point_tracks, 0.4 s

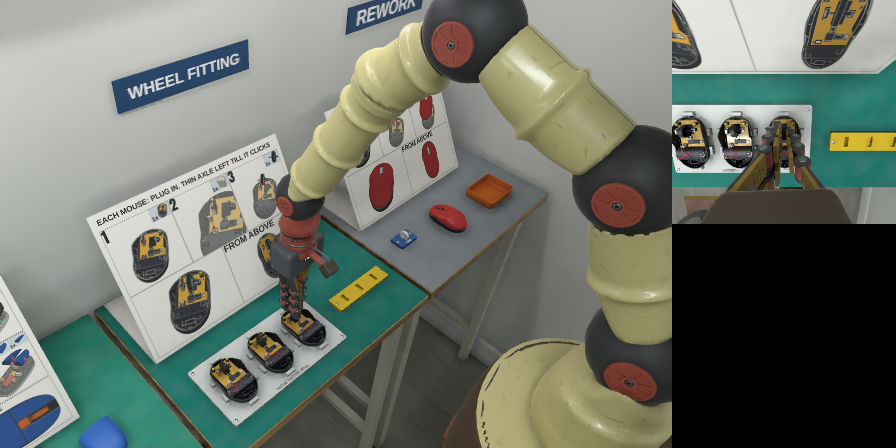R -82 160 1100, -8 75 66, 66 -45 59, 6. Base. Camera 910, 8 -75 -66
0: (295.9, 261.2, 1.021)
1: (289.0, 307.2, 1.092)
2: (298.4, 300.0, 1.108)
base: (0.000, 0.000, 0.000)

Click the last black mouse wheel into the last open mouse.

0: (295.6, 263.2, 1.024)
1: (291.1, 307.1, 1.100)
2: (298.4, 301.3, 1.111)
